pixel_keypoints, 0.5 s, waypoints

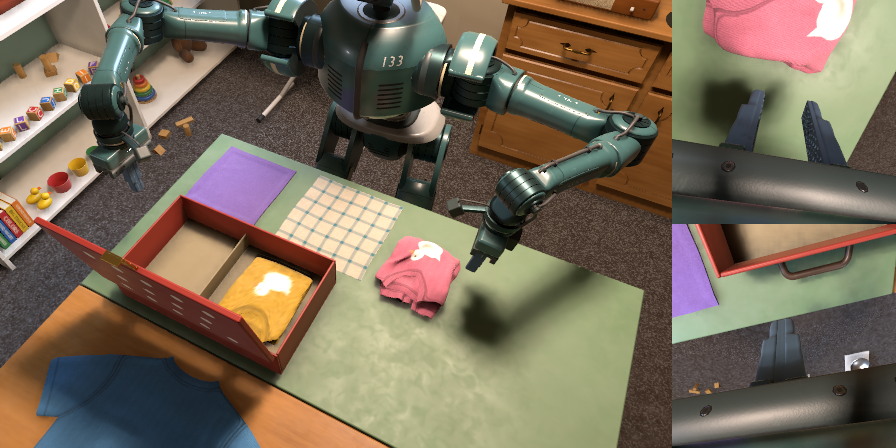R -418 -82 1071, 0 65 76, -45 67 -59, 0. L 273 64 1000, -12 55 82, 41 -73 55, 37. Base. Camera 946, -1 -61 -79

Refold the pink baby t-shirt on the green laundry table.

R293372500314433502305445498 L660499497640533498633567498 B500500500
